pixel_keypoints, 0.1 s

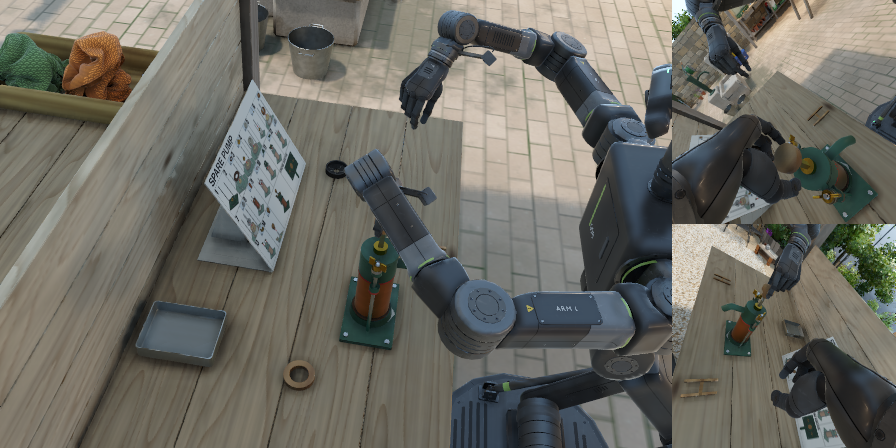R 192 -237 1514, -11 75 66, -65 44 -62, 10, tips 15 29 124, 15 64 126, 7 44 74, -9 40 66, -21 39 59. L 97 -8 1323, -6 71 70, -35 64 -68, 35, tips 15 -13 124, 15 -83 125, 7 -43 68, -10 -41 59, -22 -40 54. Base. Camera 2000, 6 -70 -71

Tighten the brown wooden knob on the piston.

R592276500586341501577350499t500500500i499500500m500500500r500500500l500500500 L555425499550509498545477501t500500500i500501500m500500504r500501504l501500503 B500500500
